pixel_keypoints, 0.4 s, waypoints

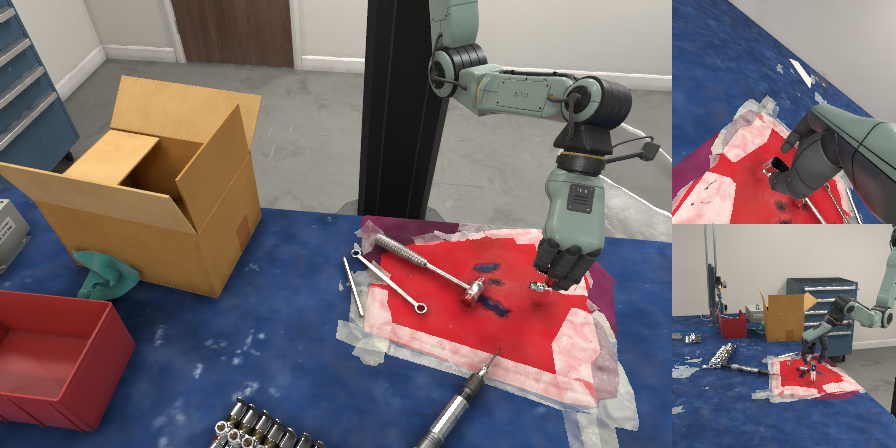R 364 73 727, 0 68 73, -26 70 -66, 21, tips 19 28 148, 20 85 150, 8 52 89, -13 49 80. Camera 681, 0 -69 -73

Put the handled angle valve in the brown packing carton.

R745498515715560511717584516t500500500i500500500m500500501r500500500
